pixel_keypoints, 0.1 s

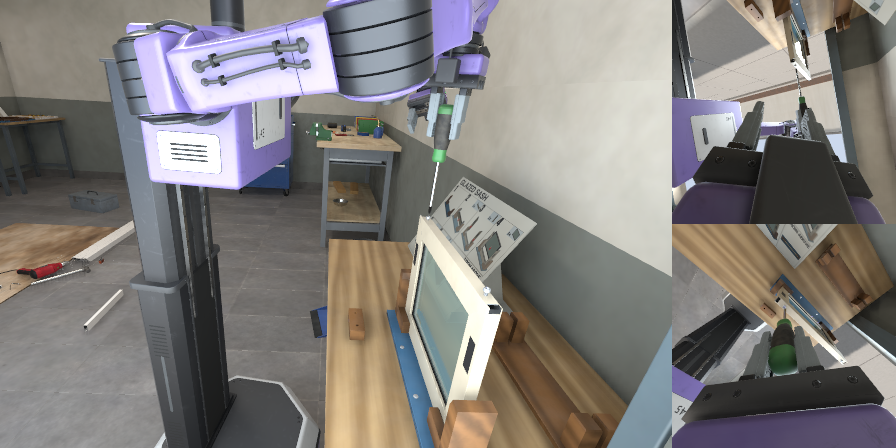R 195 -168 596, -7 93 37, 81 27 -52, 30. L 224 -257 840, -26 77 -58, 85 -10 -51, 55. Base. Camera 496, 5 -93 -37

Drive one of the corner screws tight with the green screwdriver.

R619250501600360486612361516 L591310500 B500500500
